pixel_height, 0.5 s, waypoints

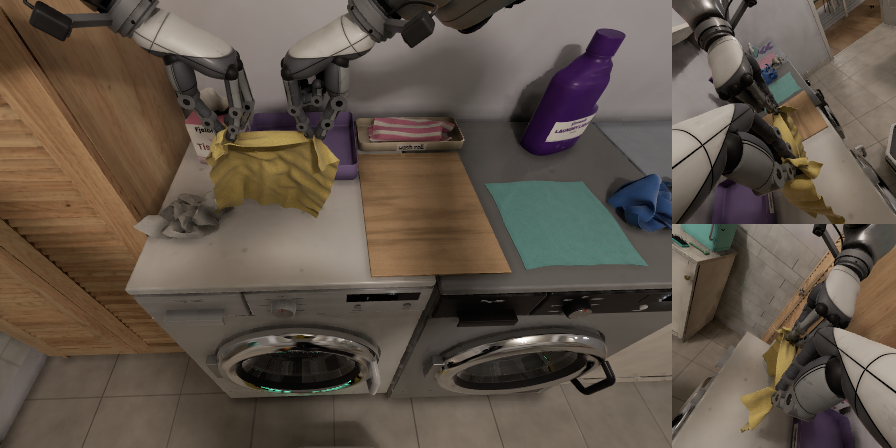R -31 262 407, -5 100 1, -100 -5 7, 0, tips 17 43 134, 18 58 135, 7 48 68, -11 46 60. L -160 262 407, 0 100 0, -99 0 -12, 0, tips 18 -47 132, 25 -60 136, 6 -59 135, -11 -55 132. Base. Head 0 49. Camera 547, 0 76 66, 100 0 0

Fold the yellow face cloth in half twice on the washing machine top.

R314169235500500500500t501515494i503485494m500499500r500500500 L227169235500501500500t501486494i498511496m500504498r500500500 B500500499
